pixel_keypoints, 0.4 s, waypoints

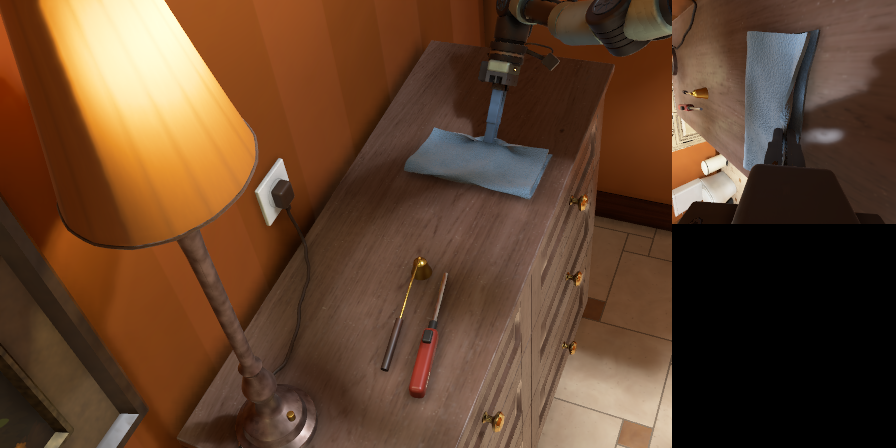R 289 -164 1481, -16 96 21, 46 -12 88, 3. Camera 1039, -18 -67 -72

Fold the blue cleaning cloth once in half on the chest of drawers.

R668267505654364509657363505
